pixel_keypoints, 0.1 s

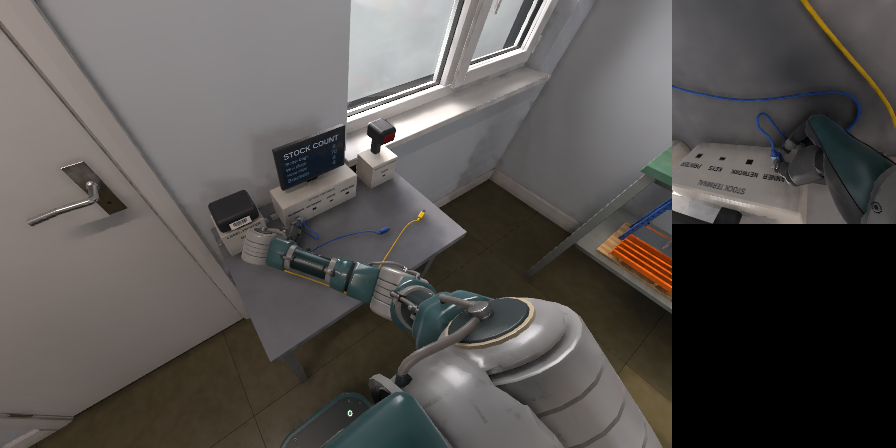R -114 -3 804, 25 -67 70, -3 71 70, 0, tips 18 37 124, 17 54 126, 7 45 63, -10 43 56, -22 42 51. Base. Head -33 52. Camera 673, 0 -62 -79

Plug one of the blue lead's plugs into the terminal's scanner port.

R444540506460491499460500507t503527488i505473487m500499500r500500500l501500501 B500500500
